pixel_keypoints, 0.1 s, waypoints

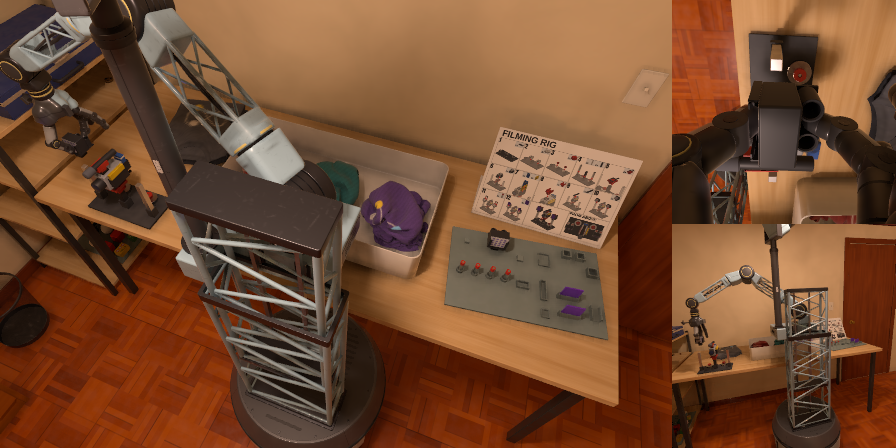R -799 -254 1343, 2 59 81, 38 -75 54, 33, tips 0 -30 176, 30 95 176, 0 27 177, -30 95 176. Base. Camera 1181, 0 -61 -79

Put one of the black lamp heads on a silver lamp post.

R226341520242392522250380516t500517494i500500500m500474490r500500500 B500500501
